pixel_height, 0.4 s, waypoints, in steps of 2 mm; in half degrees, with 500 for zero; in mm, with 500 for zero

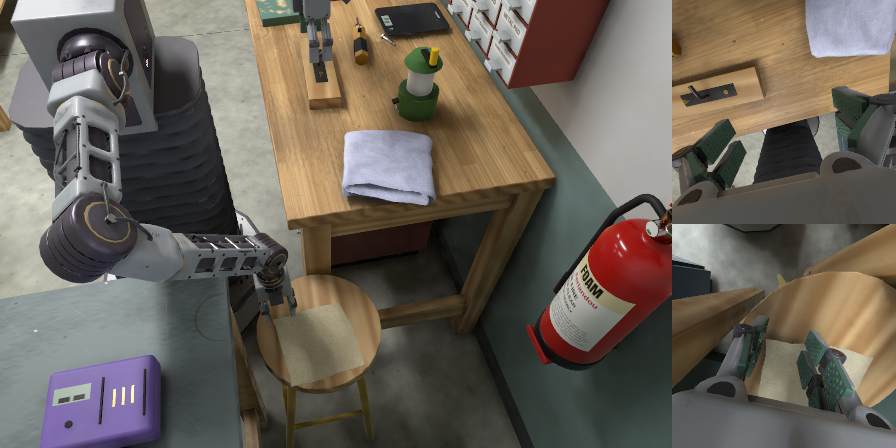R -137 1119 593, 4 100 -3, 97 -3 25, 50. L -43 658 1031, 0 100 0, 21 0 -98, 112. Camera 1798, 1 79 61, 100 -1 0

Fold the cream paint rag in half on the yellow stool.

R280304359500499501507 L315045570500500500500
